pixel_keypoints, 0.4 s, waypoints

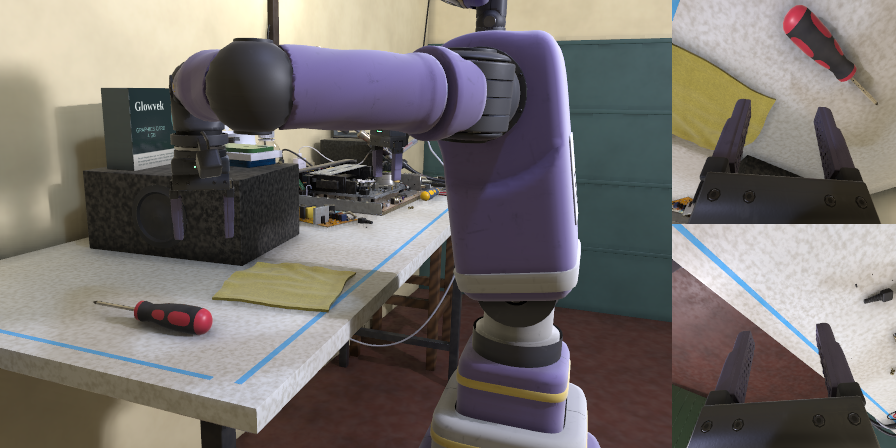R 101 -103 1183, -1 97 22, -53 -19 82, 50. L -169 6 759, 0 97 22, -98 4 -18, 52. Camera 298, 0 -98 -22

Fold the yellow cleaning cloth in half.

R551331500 L374352512353489531403494491
